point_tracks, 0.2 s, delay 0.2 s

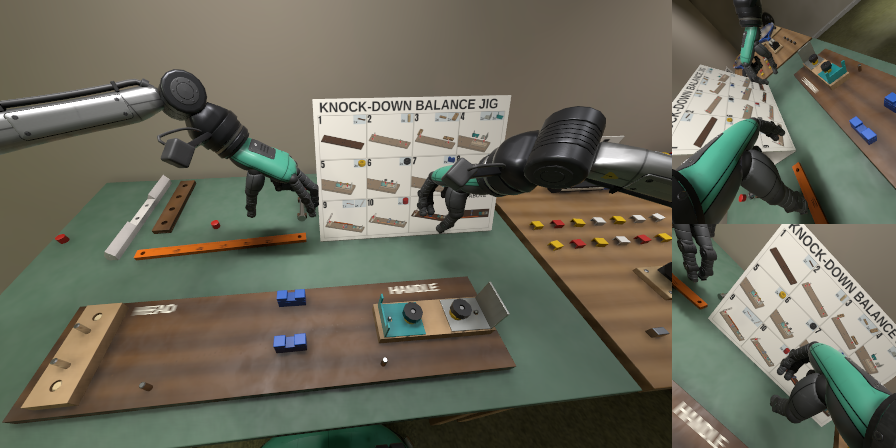R 185 -11 453, -2 69 72, -28 -69 66, 30, tips 15 24 124, 24 70 125, 7 69 125, -10 40 66, -21 39 59. L -101 -26 454, -2 70 71, -100 6 -8, 96, tips 15 10 124, 23 -103 125, 6 -102 125, -10 -40 66, -21 -39 60. Base. Head -5 38. Camera 436, 1 -70 -72
0: (458.1, 160.8, 0.366)
1: (441.1, 226.3, 0.436)
2: (426.3, 208.2, 0.469)
3: (0.015, 0.024, 0.124)
4: (0.024, 0.070, 0.125)
5: (0.007, 0.069, 0.125)
6: (-0.010, 0.040, 0.066)
7: (-0.021, 0.039, 0.059)
10: (269.9, 151.2, 0.368)
11: (249.7, 211.0, 0.449)
12: (312.1, 207.7, 0.458)
13: (0.015, 0.010, 0.124)
14: (0.023, -0.103, 0.125)
15: (0.006, -0.102, 0.125)
16: (-0.010, -0.040, 0.066)
17: (-0.021, -0.039, 0.060)
base: (0.000, 0.000, 0.000)
head: (-0.088, 0.662)

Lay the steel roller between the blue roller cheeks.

0: (458.0, 160.8, 0.367)
1: (441.2, 226.3, 0.436)
2: (426.3, 208.1, 0.470)
4: (0.024, 0.069, 0.125)
10: (272.6, 147.4, 0.389)
11: (257.8, 205.0, 0.471)
12: (307.6, 202.4, 0.478)
13: (0.015, 0.000, 0.125)
14: (0.023, -0.096, 0.125)
15: (0.006, -0.098, 0.125)
17: (-0.021, -0.039, 0.059)
